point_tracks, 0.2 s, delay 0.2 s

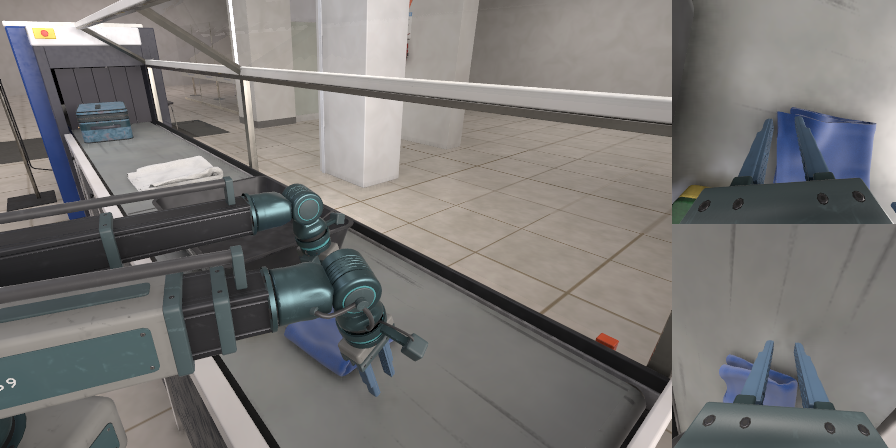R 74 252 618, 24 75 61, -65 59 -48, 30. L -6 156 836, 25 81 52, 83 10 -55, 31. Camera 529, -1 -91 -42
0: (366.2, 335.4, 0.545)
1: (388.9, 365.8, 0.630)
2: (370.9, 389.8, 0.606)
10: (317.6, 251.5, 0.773)
11: (342.2, 296.0, 0.822)
12: (323.0, 291.3, 0.850)

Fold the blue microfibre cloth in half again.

10: (312.5, 249.8, 0.776)
11: (340.4, 293.4, 0.822)
12: (321.6, 289.7, 0.852)
